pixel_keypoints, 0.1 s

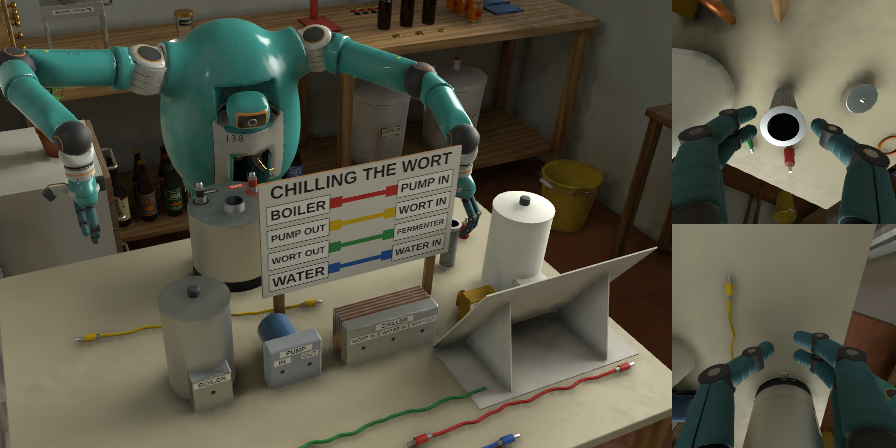R -546 19 1597, -2 84 55, -49 -49 72, 21, tips 0 -20 146, 12 19 147, -12 18 146. L 289 -1 1778, -2 84 55, -83 -32 45, 60, tips 0 39 146, 12 -38 147, -12 -39 146. Base. Camera 1877, 2 -84 -55

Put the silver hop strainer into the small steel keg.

R248442500259519499255503502t500500500i500500500m500500500 L620436500604493497625504503t500488500i500512500m500512500 B500500500
